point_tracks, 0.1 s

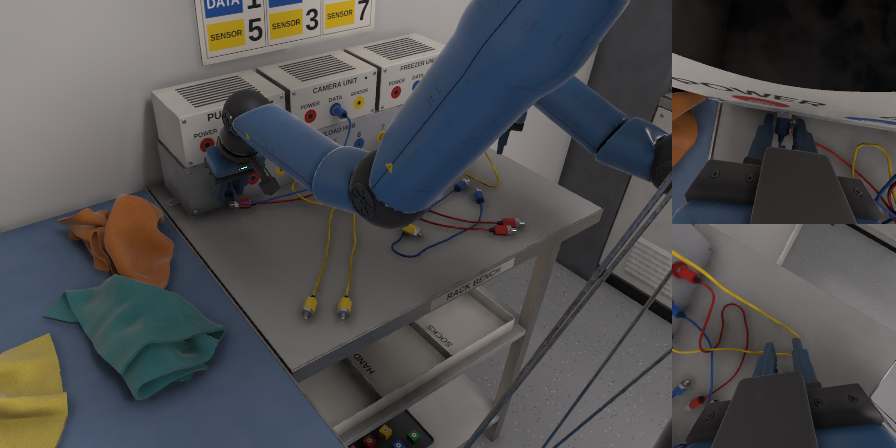R 316 -162 1149, 8 54 84, 97 17 -20, 24. L -203 -66 1064, -29 47 83, 82 -32 47, 29. Base. Camera 629, 2 -81 -59
0: (500.7, 100.8, 1.048)
1: (479.7, 141.9, 1.153)
2: (502.0, 145.0, 1.144)
10: (236.6, 151.1, 0.964)
11: (238.9, 184.2, 1.075)
12: (215.2, 191.8, 1.052)
base: (0.000, 0.000, 0.000)

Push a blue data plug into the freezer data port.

0: (499.8, 101.4, 1.048)
1: (479.1, 142.3, 1.153)
2: (501.4, 145.5, 1.144)
10: (236.6, 151.1, 0.964)
11: (238.9, 184.3, 1.075)
12: (215.2, 191.8, 1.052)
